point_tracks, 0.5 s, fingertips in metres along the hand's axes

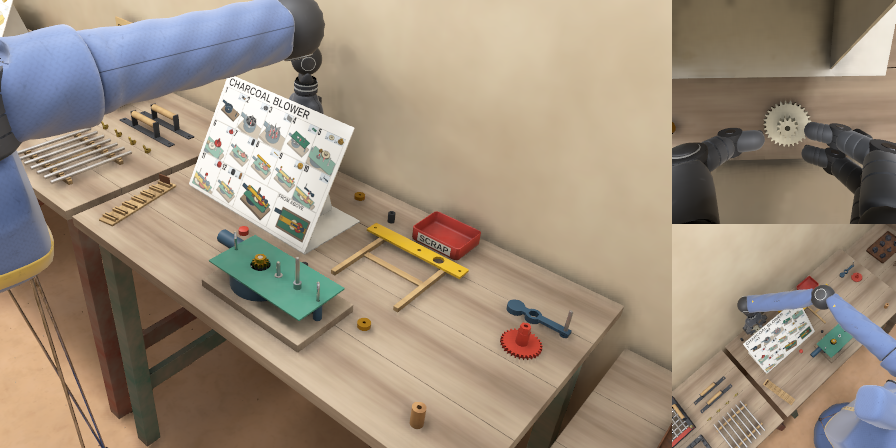R -83 -186 1762, -4 83 55, -68 -43 59, 44, tips 0 -34 159, 15 33 160, -15 33 160. Base. Camera 889, 4 -83 -56
0: (304.5, 111.9, 1.695)
1: (311.8, 158.0, 1.742)
2: (296.0, 149.1, 1.781)
3 thumb: (0.000, -0.034, 0.159)
4 index: (0.015, 0.033, 0.160)
5 middle: (-0.015, 0.033, 0.160)
base: (0.000, 0.000, 0.000)

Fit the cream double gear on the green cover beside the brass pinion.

0: (303.3, 113.6, 1.699)
1: (310.6, 159.5, 1.747)
2: (295.1, 150.5, 1.785)
4 index: (0.015, 0.033, 0.161)
